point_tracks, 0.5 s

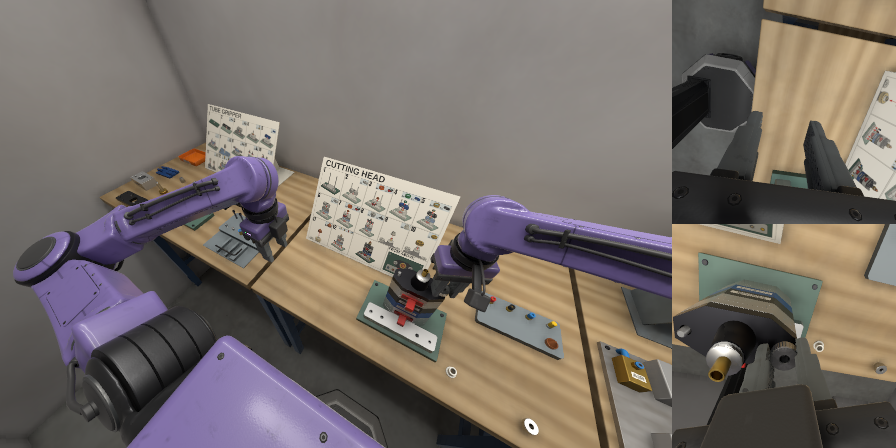R 233 140 484, 0 68 74, 99 8 -7, 24. L -152 61 557, 0 68 73, 49 -64 59, 42. Base. Camera 651, 0 -68 -73
0: (467.1, 256.5, 0.395)
1: (432.5, 287.0, 0.485)
2: (453.6, 289.0, 0.482)
10: (262.2, 213.4, 0.469)
11: (281.5, 239.2, 0.575)
12: (265.4, 256.8, 0.538)
base: (0.000, 0.000, 0.000)

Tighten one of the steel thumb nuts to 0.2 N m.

0: (466.8, 256.4, 0.396)
1: (439.4, 281.1, 0.495)
2: (446.4, 295.1, 0.473)
10: (262.0, 213.4, 0.469)
11: (281.4, 239.1, 0.576)
12: (265.2, 256.7, 0.539)
